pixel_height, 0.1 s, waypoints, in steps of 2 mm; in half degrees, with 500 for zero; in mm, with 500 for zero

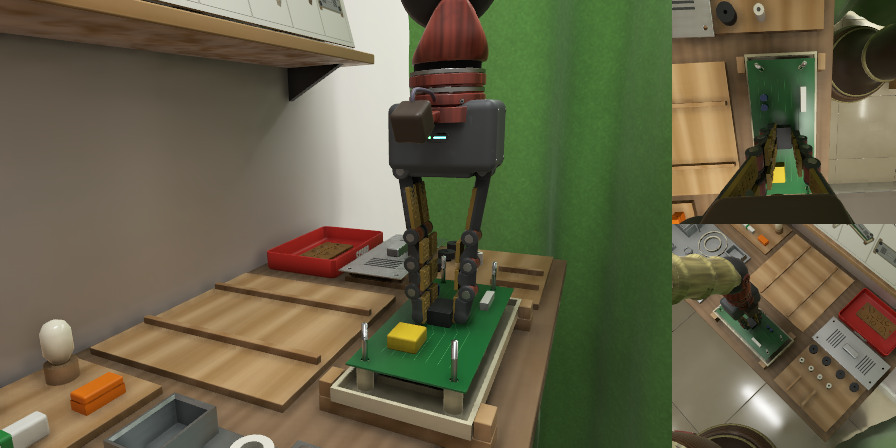R 96 171 423, 0 100 0, 88 0 -47, 21. Camera 1056, -1 22 97, 100 3 0

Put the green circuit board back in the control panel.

R443297442500500499513
